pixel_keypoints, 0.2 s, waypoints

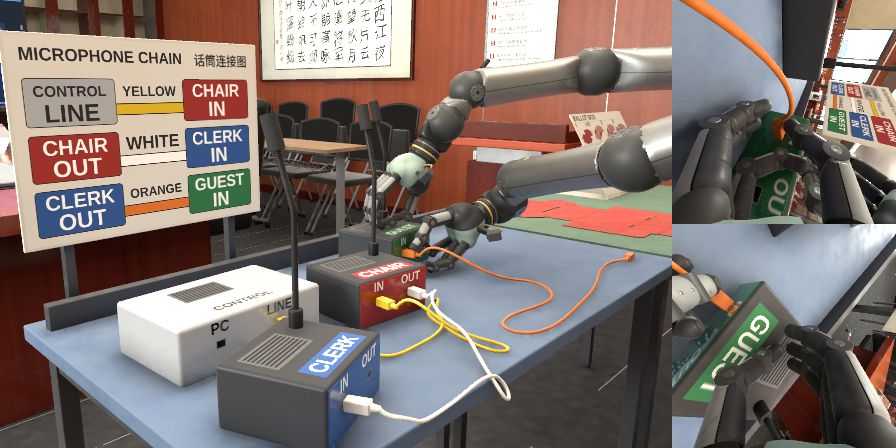R 87 -7 1199, -56 83 2, -79 -52 -33, 2, tips 0 -10 144, 23 10 147, 0 10 147, -23 10 147. L 161 48 1154, -84 42 -35, -29 -89 -35, 25, tips 0 8 145, 23 -23 147, 0 -35 147, -23 19 112. Base. Camera 1135, 0 -97 -22

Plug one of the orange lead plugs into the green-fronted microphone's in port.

R575428502551511504535495499t500479506i500500500r500500500 L628497500578518499585554502t500500500i500500500m500490498r500500500 B500500500
